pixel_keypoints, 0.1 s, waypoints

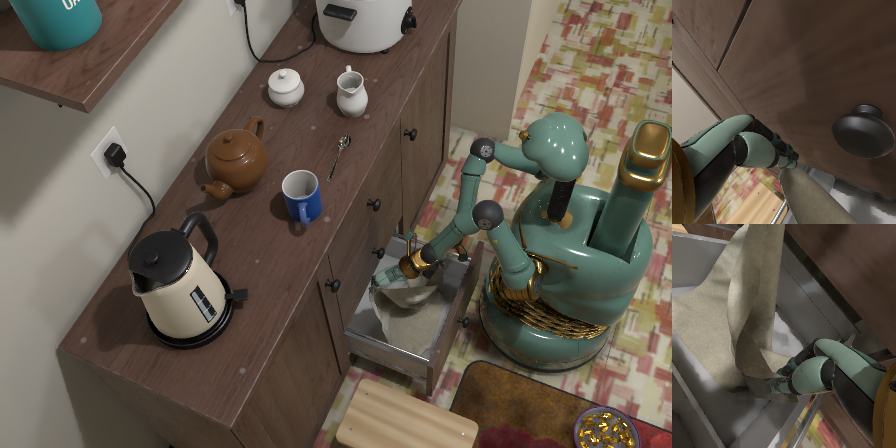R 311 126 2078, 27 64 72, -94 1 35, 0, tips 12 34 106, 17 41 105, 2 39 106. L 106 169 1888, -32 41 85, 83 -32 46, 0, tips 11 -36 106, 19 -39 104, 3 -42 107. Camera 2068, -10 -54 -84

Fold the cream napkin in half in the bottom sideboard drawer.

R595524500605561500598560500t502515495i499491496m501495497 L554567500540588500534592500t502486496i498507497m501508496
